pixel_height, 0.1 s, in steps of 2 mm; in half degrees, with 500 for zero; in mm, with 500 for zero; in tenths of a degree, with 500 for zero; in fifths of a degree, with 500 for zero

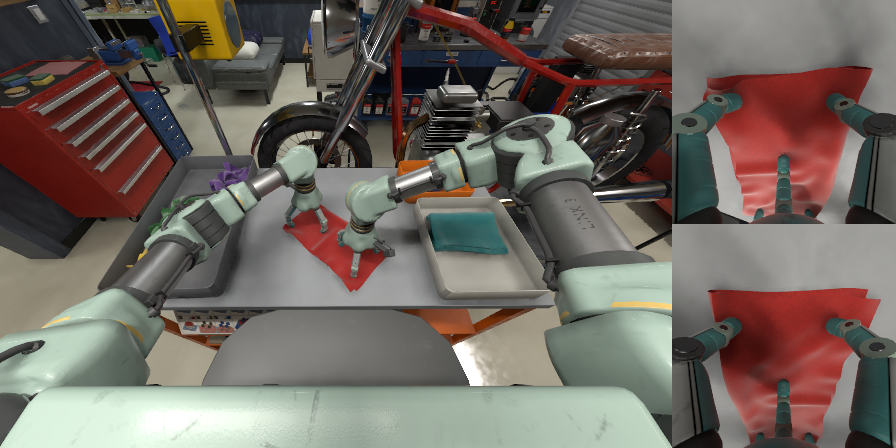R 64 590 339, 0 100 0, -95 0 -30, 106, tips 0 -61 147, 52 30 147, -54 30 147. L -88 591 475, 0 100 0, 21 0 98, 105, tips 0 60 147, 52 -29 146, -52 -31 147. Base. Head 0 52. Camera 1486, 0 79 61, 100 0 0

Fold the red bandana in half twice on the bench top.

R352261446500521499499i500500500m502501500 L313218446501521500498t500501500i499502500m500501500 B500500500 E500500
